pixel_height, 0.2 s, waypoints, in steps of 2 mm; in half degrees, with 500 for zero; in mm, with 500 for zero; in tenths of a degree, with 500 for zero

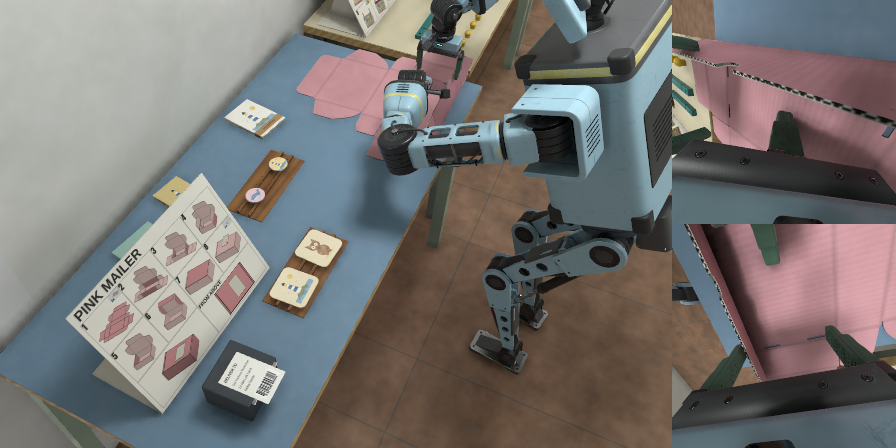R 312 1168 1588, 1 100 0, -91 1 41, 110. L 261 1226 1491, 27 81 53, -39 59 -71, 0. Base. Camera 2041, 0 77 64, 100 0 0

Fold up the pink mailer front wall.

R436069436500500501500 L421108400497500500500 B500500500
